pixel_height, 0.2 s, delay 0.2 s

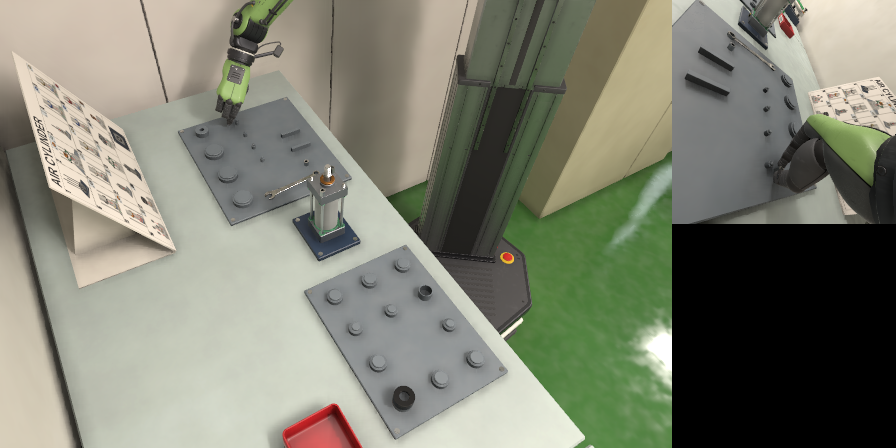R -234 860 1050, -31 95 3, -8 0 -100, 0, tips 15 35 124, 16 56 126, 6 44 67, -10 41 59. Base. Camera 881, 2 77 64, 100 -3 0

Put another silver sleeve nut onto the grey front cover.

R228103062500500500500t501505499i501494499m500500501r500501501 B500500500
